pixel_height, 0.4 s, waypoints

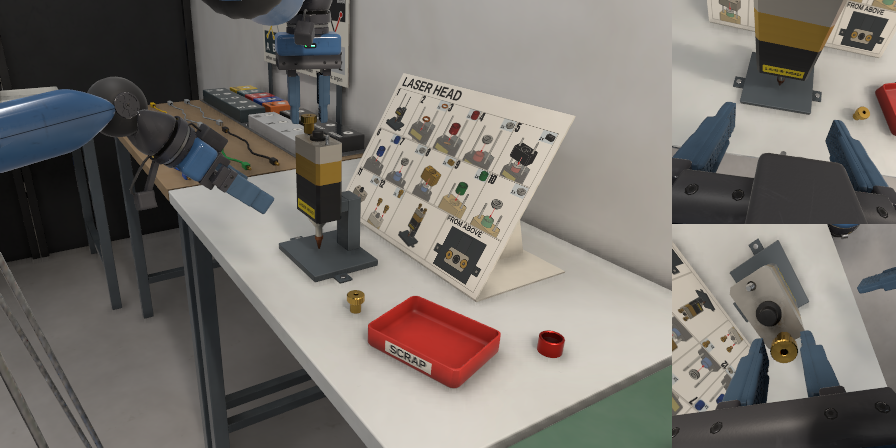R -42 209 903, 0 100 0, -98 0 -18, 34. L -130 304 810, 66 65 38, 49 0 -87, 94. Base. Camera 453, 0 40 91, 100 0 0

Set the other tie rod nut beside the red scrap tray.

R308114244500511500482 L248190149 B500500500
